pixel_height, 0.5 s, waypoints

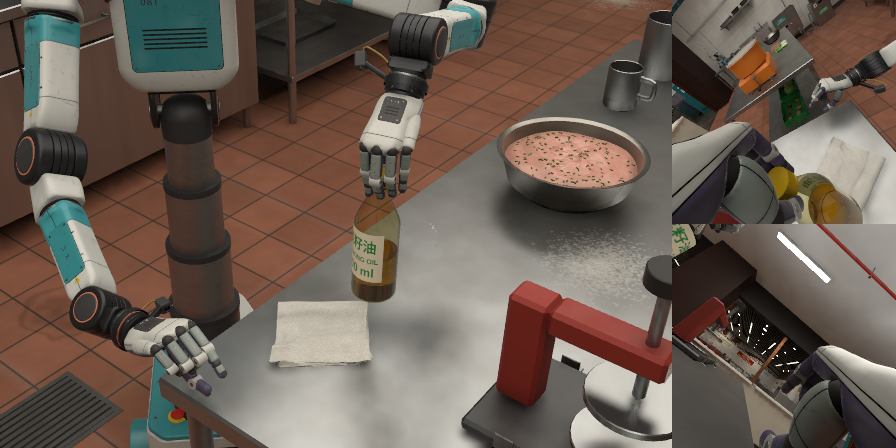R -171 860 907, 66 55 -51, 43 -84 -34, 27, tips 15 16 122, 15 79 123, 7 37 87, -8 32 78, -18 32 70. L 66 661 1116, 0 100 0, 40 0 91, 22, tips 15 -27 122, 21 -64 123, 4 -64 124, -12 -57 120, -28 -59 108. Camera 914, 0 55 84, 100 -1 0

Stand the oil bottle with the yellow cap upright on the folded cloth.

R210377054500500500501t500500500i500501500m499500500r500500499l500500500 L327208240499500499485t501485495i499508498m500507498r500499500l500500500
